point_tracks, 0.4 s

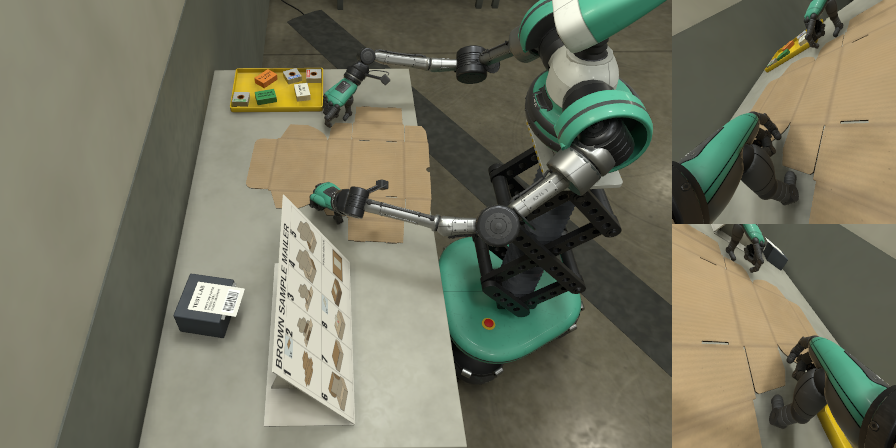R 4 -317 1811, -14 74 66, -68 42 -61, 35, tips 15 12 111, 15 82 112, 6 44 75, -10 41 66, -22 39 59. L -21 -41 1585, -12 49 86, 57 74 -34, 35, tips 15 -12 111, 15 -81 113, 6 -44 74, -10 -40 66, -21 -39 60. Base. Camera 1208, 0 -63 -77
0: (342.0, 88.8, 1.732)
1: (342.1, 120.0, 1.828)
2: (330.3, 125.4, 1.795)
3: (0.015, 0.012, 0.111)
4: (0.015, 0.082, 0.112)
5: (0.006, 0.044, 0.075)
6: (-0.010, 0.041, 0.066)
7: (-0.022, 0.039, 0.059)
10: (332.2, 184.5, 1.481)
11: (333.0, 215.6, 1.576)
12: (321.6, 201.0, 1.595)
13: (0.015, -0.012, 0.111)
14: (0.015, -0.081, 0.113)
15: (0.006, -0.044, 0.074)
16: (-0.010, -0.040, 0.066)
17: (-0.021, -0.039, 0.060)
base: (0.000, 0.000, 0.000)

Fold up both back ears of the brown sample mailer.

0: (341.7, 91.9, 1.724)
1: (342.0, 123.1, 1.820)
2: (330.0, 128.6, 1.786)
3: (0.016, 0.012, 0.112)
4: (0.016, 0.082, 0.112)
6: (-0.010, 0.040, 0.066)
10: (332.8, 180.5, 1.491)
11: (333.6, 211.7, 1.585)
12: (322.2, 197.1, 1.604)
15: (0.007, -0.044, 0.074)
